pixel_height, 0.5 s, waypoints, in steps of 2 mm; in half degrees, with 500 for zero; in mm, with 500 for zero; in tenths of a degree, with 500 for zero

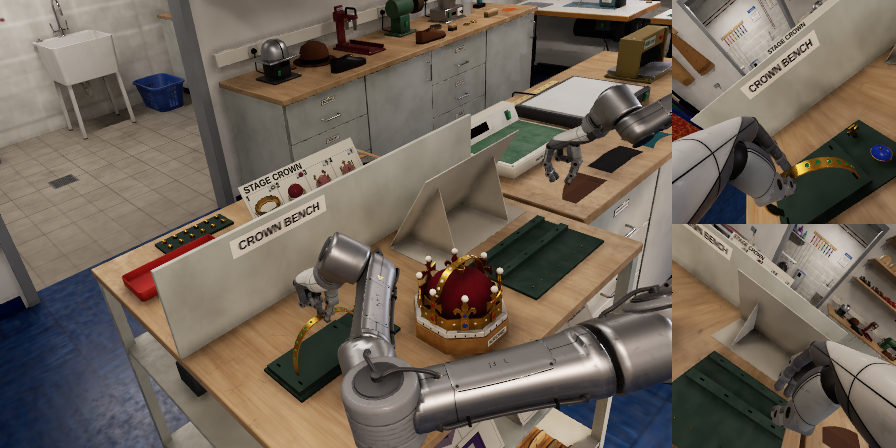R 499 696 1321, 0 100 -1, -67 1 75, 20, tips 16 33 134, 26 69 136, 7 69 135, -11 44 71. L -115 774 960, -2 100 2, 66 3 -75, 2, tips 16 -37 134, 19 -63 135, 7 -48 69, -11 -45 61. Base. Camera 1797, -6 50 86, 99 11 0

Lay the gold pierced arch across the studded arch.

R560176550500500500499t500499500i500500500m500500500r500500500 L330274555500517500498t504470488i503527487m500499499r500499499
